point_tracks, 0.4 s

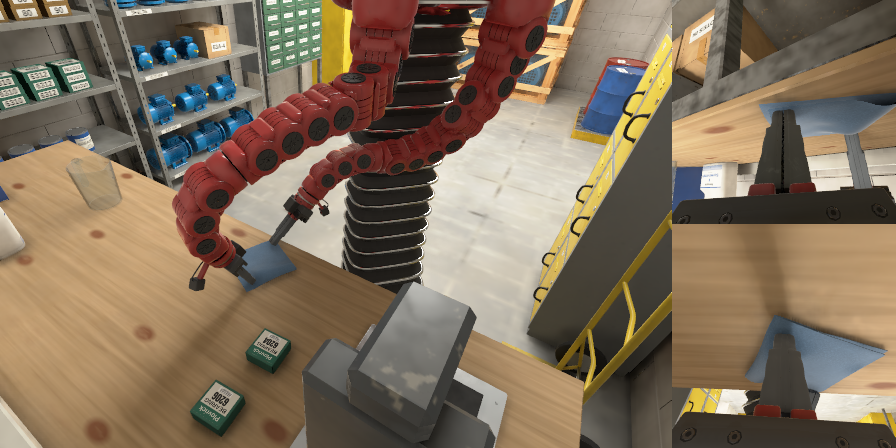R -219 141 897, 24 51 83, -79 -39 47, 0. L -179 47 1021, -61 78 14, 53 53 -66, 0. Camera 1583, 2 -79 -62
0: (225.7, 257.9, 0.798)
1: (251.6, 280.0, 0.892)
2: (246.3, 276.4, 0.902)
10: (298.3, 206.9, 1.005)
11: (274.9, 241.3, 1.015)
12: (272.0, 237.4, 1.028)

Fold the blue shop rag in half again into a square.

0: (226.0, 259.0, 0.800)
1: (252.2, 281.4, 0.893)
2: (246.0, 277.1, 0.904)
10: (299.2, 206.1, 1.011)
11: (276.4, 240.8, 1.020)
12: (272.8, 235.9, 1.036)
